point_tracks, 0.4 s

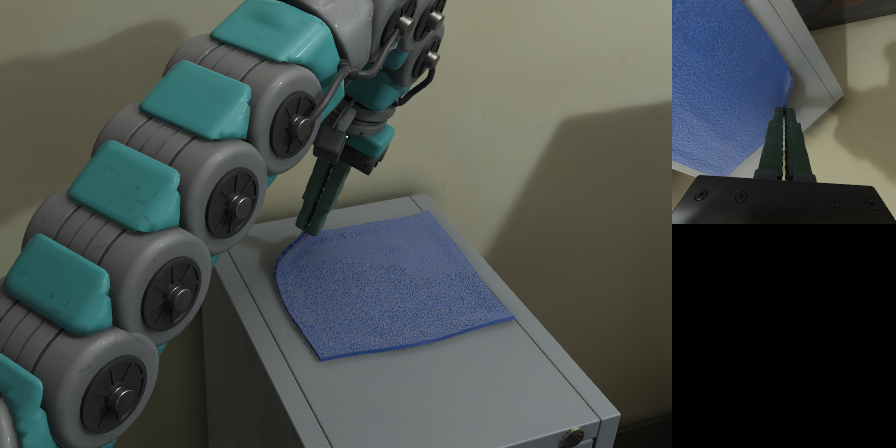R -26 -4 1051, -31 72 62, -86 -49 15, 2. Camera 1241, 3 -84 -54
0: (346.4, 129.5, 0.977)
1: (319.4, 224.1, 1.050)
2: (301.0, 213.5, 1.053)

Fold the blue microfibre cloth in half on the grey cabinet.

0: (352.1, 130.2, 0.974)
1: (321.6, 223.6, 1.047)
2: (305.3, 213.9, 1.050)
